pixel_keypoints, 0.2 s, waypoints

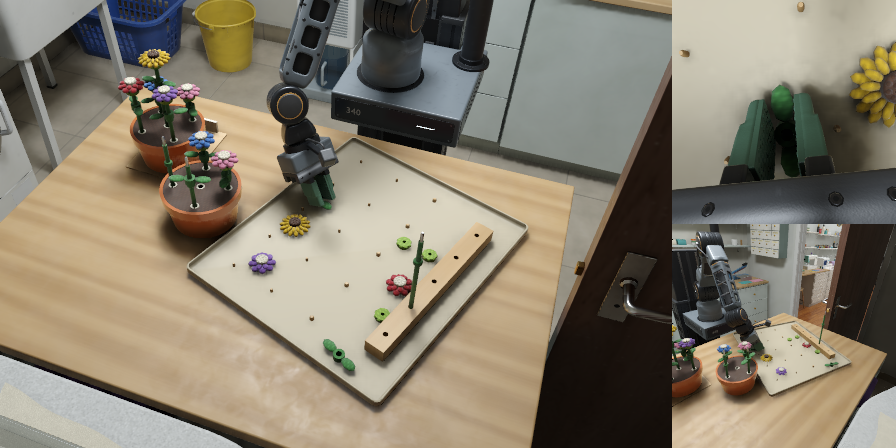R -29 -53 1274, 32 88 36, -75 47 -47, 18. Base. Camera 898, 2 -70 -71

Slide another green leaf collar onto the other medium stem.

R461358488489440487476452490
